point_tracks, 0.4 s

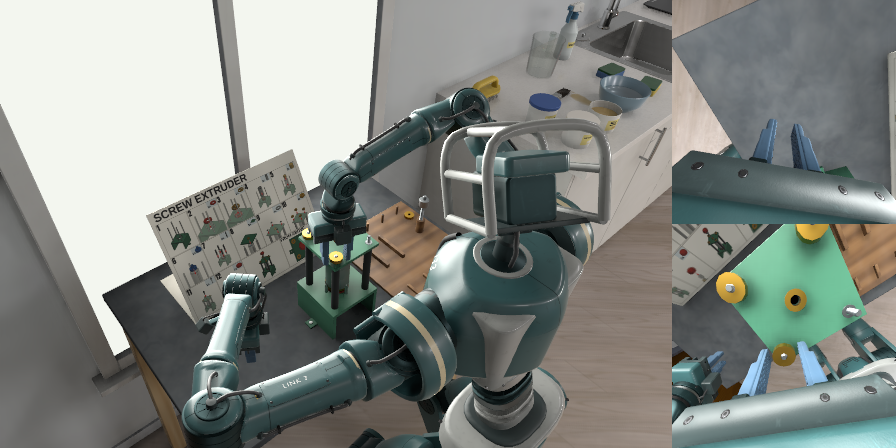R 0 69 1160, -3 73 68, 95 -20 25, 38. L -185 277 1176, -3 73 69, -13 -68 72, 22. Base. Camera 1090, 2 -73 -68
0: (336.7, 213.7, 1.078)
1: (322.2, 258.0, 1.153)
2: (347.8, 252.2, 1.167)
10: (245.2, 317.0, 1.094)
11: (249.7, 342.3, 1.191)
12: (250.1, 358.7, 1.161)
base: (0.000, 0.000, 0.000)

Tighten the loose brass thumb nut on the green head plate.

0: (336.8, 213.8, 1.078)
1: (329.9, 264.3, 1.141)
2: (340.5, 246.4, 1.180)
10: (245.3, 316.9, 1.094)
11: (249.8, 342.3, 1.191)
12: (250.1, 358.7, 1.161)
